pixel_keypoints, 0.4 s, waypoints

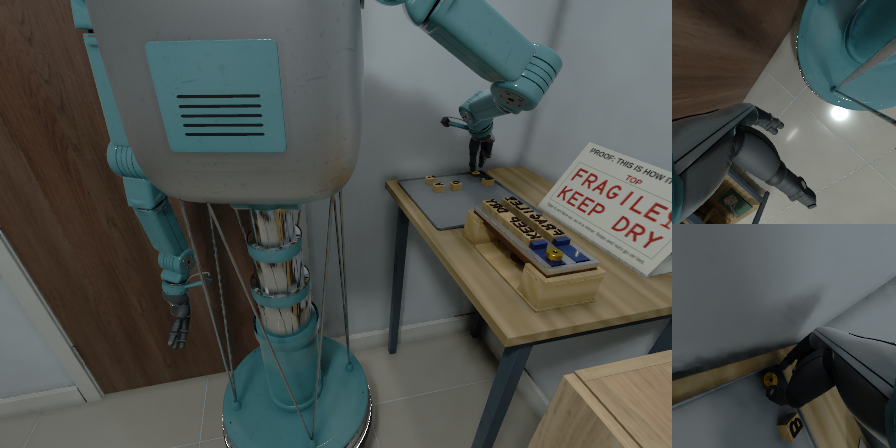R 441 -183 1090, 3 85 53, 73 -38 57, 18, tips 15 24 124, 15 70 125, 7 44 74. L -415 309 906, -2 92 -40, 23 -38 -90, 96, tips 15 12 123, 21 -106 124, 4 -106 125. Base. Camera 1268, -3 -85 -52

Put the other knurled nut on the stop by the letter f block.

R646365512636423514640419509t499501500i500500500m500500499 Lt500500500
